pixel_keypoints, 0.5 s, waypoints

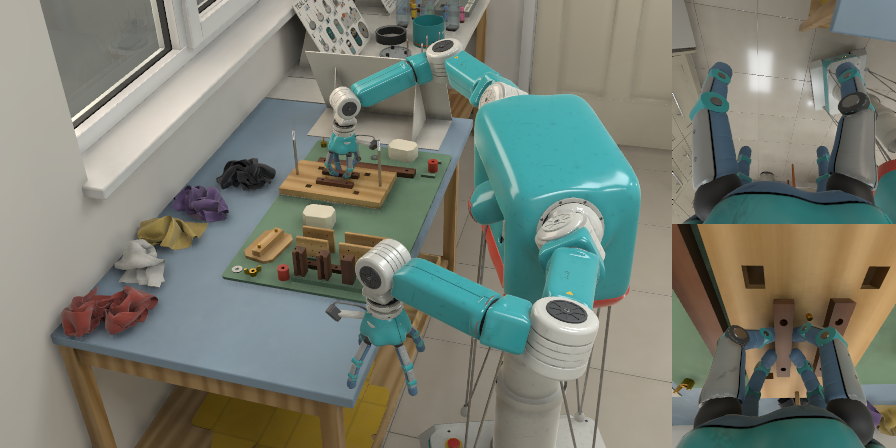R 18 -145 2278, -3 81 58, -90 23 -36, 23, tips 0 -18 122, 18 0 122, 0 18 121, -20 0 121. L 88 242 1411, 6 82 57, -54 -45 71, 126, tips 0 73 123, 73 0 123, 0 -73 123, -73 0 123. Base. Camera 1224, -6 -82 -57

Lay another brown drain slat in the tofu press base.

R506365500513418501496425499t500494500i507500500m500506500r494500500 L547628500526672500574745500 B500500500
